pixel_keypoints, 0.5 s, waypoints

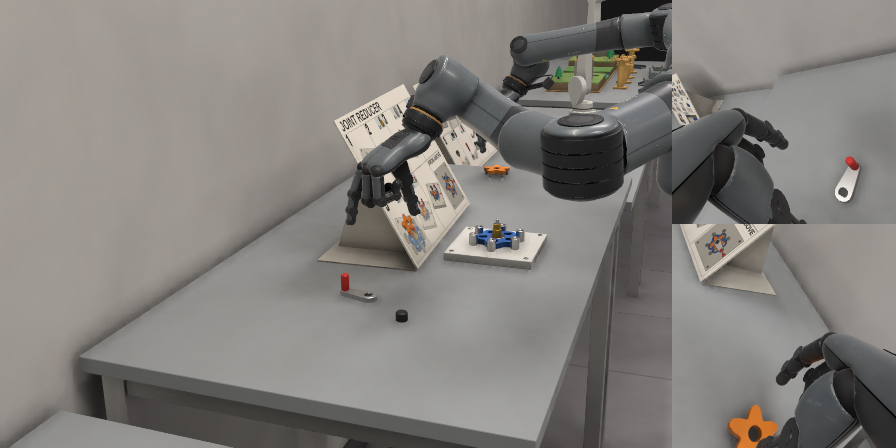R 388 -194 2108, 3 96 29, -96 11 -27, 36, tips 17 10 124, 27 82 125, 6 44 75, -13 40 66. L 76 -18 1354, 4 95 30, 90 -17 40, 63, tips 16 7 124, 28 -99 125, 6 -44 75, -13 -40 66. Camera 1373, -3 -95 -31

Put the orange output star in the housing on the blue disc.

R659322513669391513646395513t500500500i500500500m500500500r500500500 L537388481559494483516508480t500500500i499500500m500500500r500500499
